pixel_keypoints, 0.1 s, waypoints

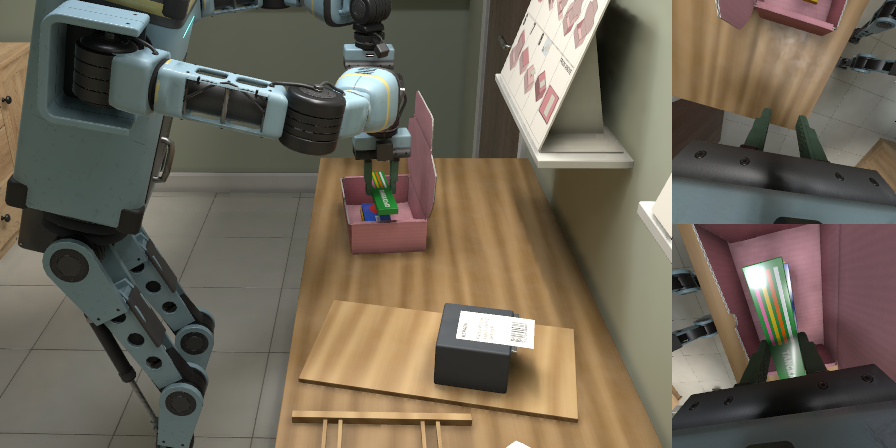R 92 -75 1587, 1 89 45, 99 -6 9, 39. L 73 -295 1800, -2 89 46, -100 2 -7, 36. Base. Camera 770, -1 -89 -46

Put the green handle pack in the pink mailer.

R543360506530442507555439506 L532235500518311500542311500 B500500500
